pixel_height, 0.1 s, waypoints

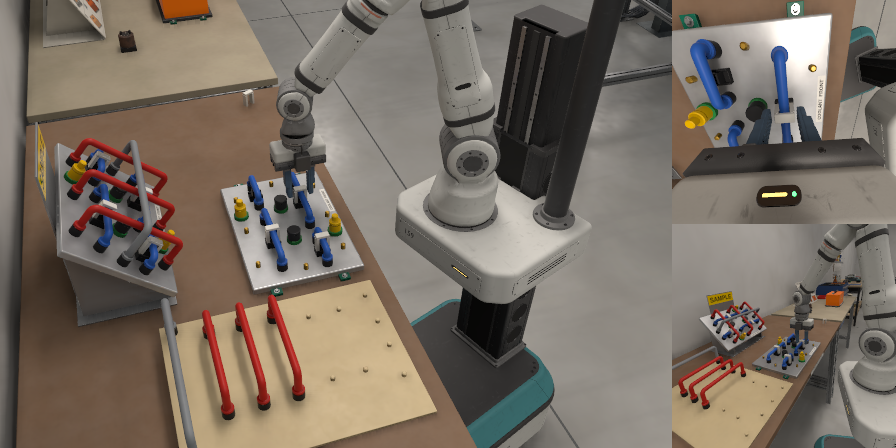R -81 923 1217, 0 100 -1, 95 0 31, 36. Base. Camera 978, 0 64 77, 100 0 0

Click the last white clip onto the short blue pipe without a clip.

R298177085500500501500 B500500500
